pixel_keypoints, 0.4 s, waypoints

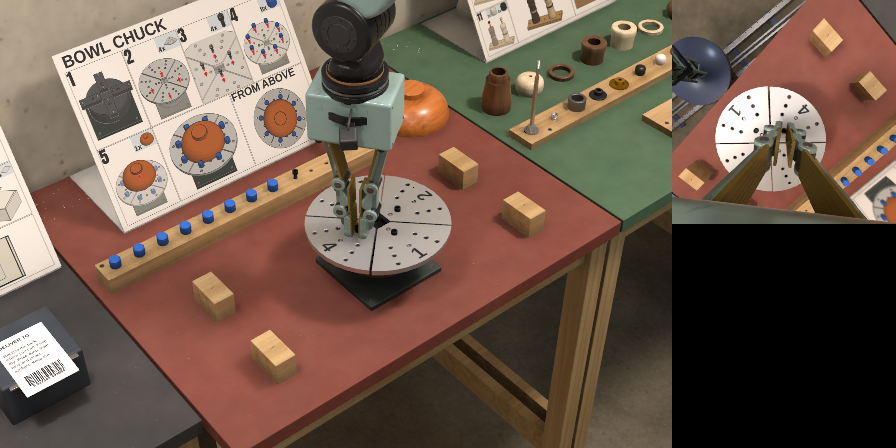R 32 -6 1648, 3 76 65, -96 -16 23, 9. Camera 1192, -3 -76 -65

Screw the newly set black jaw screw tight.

R519393500526497497516485503
